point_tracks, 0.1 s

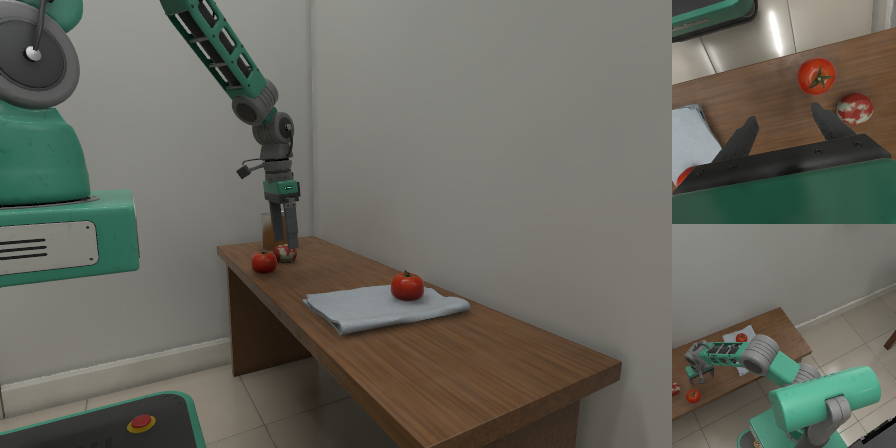R -122 38 949, 8 98 20, -46 -14 87, 86. Camera 288, -1 -99 -17
0: (279.2, 189.4, 0.925)
1: (292.6, 242.5, 0.903)
2: (277.3, 234.9, 0.995)

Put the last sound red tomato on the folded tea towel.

0: (265.7, 189.0, 0.961)
1: (275.3, 240.6, 0.936)
2: (262.0, 233.2, 1.028)
